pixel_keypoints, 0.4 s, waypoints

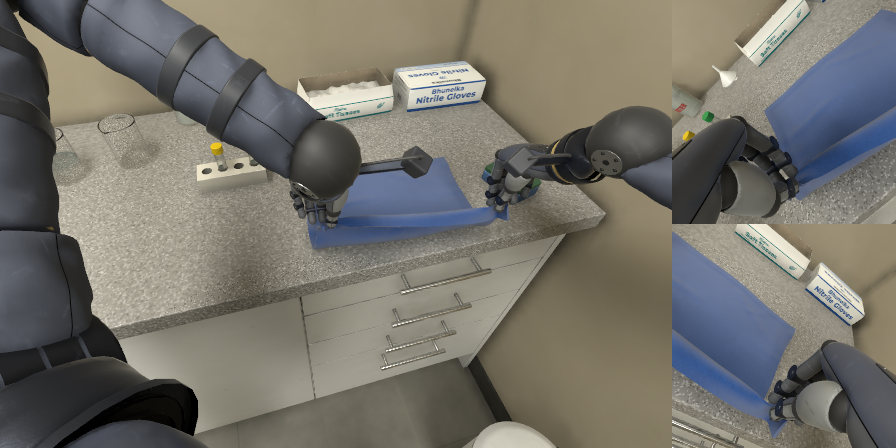R 266 -36 576, -1 64 77, -19 -76 62, 0, tips 14 41 126, 22 54 126, 4 53 127, -13 47 122, -28 49 110. L -9 -8 549, 0 67 74, 11 74 -67, 0, tips 16 -43 124, 22 -58 126, 4 -54 125, -13 -50 122, -28 -51 109. Camera 1403, 0 -67 -74

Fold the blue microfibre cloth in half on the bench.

R667320582639408588635395583t502525492i498488495m500490495r500501500l500500500 L479337598482437583483426581t501485494i499511496m500504498r500500500l500500500
